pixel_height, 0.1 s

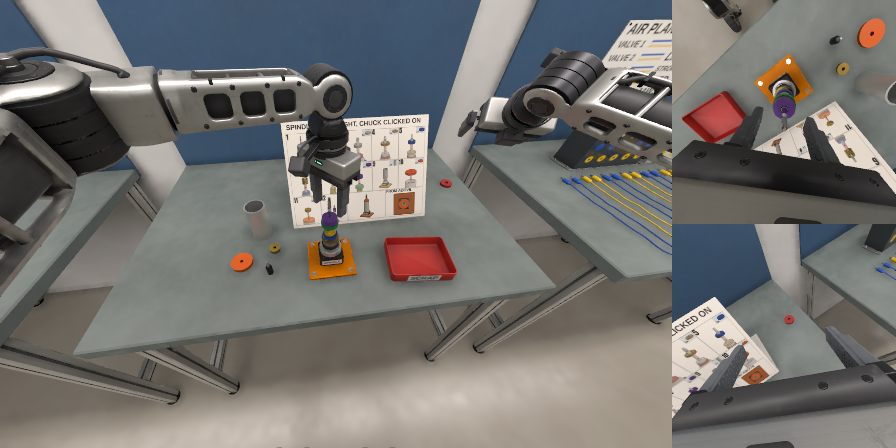R 349 222 495, 22 64 73, 96 0 -30, 110. L -14 308 358, 0 100 0, -75 0 66, 57. Base. Head 0 46. Camera 509, 0 72 70, 100 0 0

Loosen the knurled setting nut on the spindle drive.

R490134286 L328213169500508500500 B500500500 E500500
